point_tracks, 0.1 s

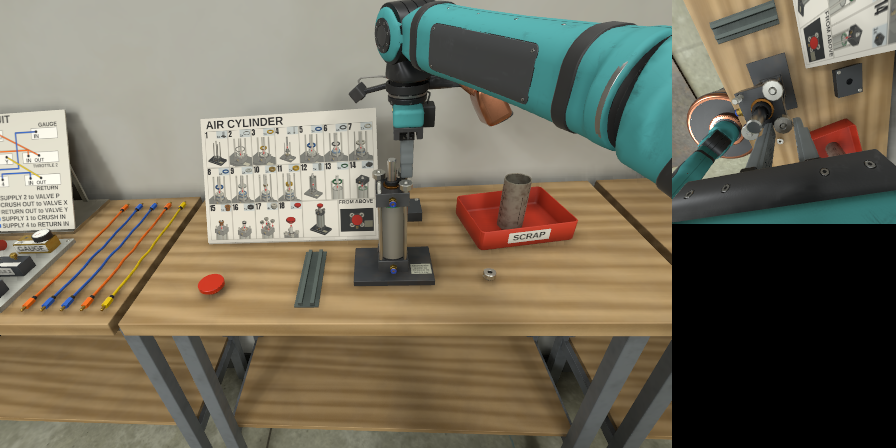R 129 -106 701, 9 83 56, 12 -56 82, 26. Base. Camera 539, -9 -83 -56
0: (406.3, 99.4, 0.634)
1: (405.8, 171.0, 0.682)
2: (405.0, 159.9, 0.720)
base: (0.000, 0.000, 0.000)

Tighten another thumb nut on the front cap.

0: (405.1, 99.1, 0.637)
1: (414.0, 170.3, 0.682)
2: (395.2, 159.6, 0.725)
